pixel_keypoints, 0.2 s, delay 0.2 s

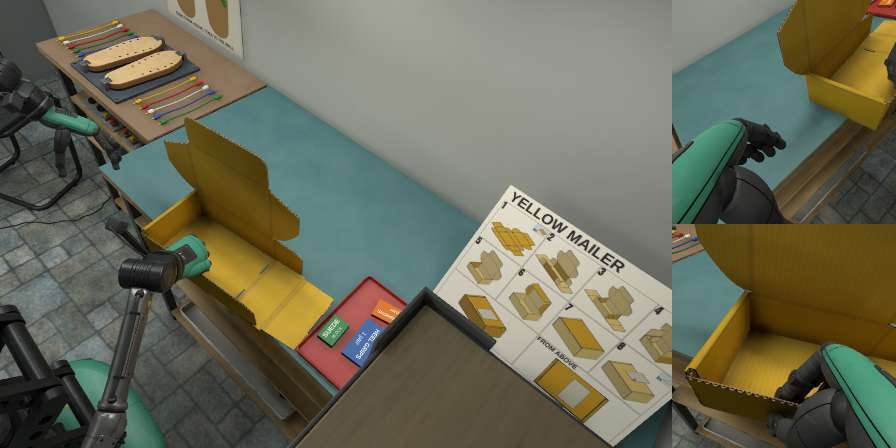R -330 77 915, -44 32 84, 64 -54 54, 0, tips 16 33 123, 20 45 123, 4 50 123, -13 51 123, -27 54 109. L -541 -124 955, -1 87 49, -88 23 -42, 88, tips 15 5 124, 21 -98 126, 4 -98 125, -13 -99 122, -28 -99 105. Base. Camera 826, 10 -64 -76

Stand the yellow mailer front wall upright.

R348529499337555502343550499t503527489i498483492m500493497r501494497l500499500 L239333500229421502279408499t500500500i500500500m500500500r500500500l500500500 B500500500
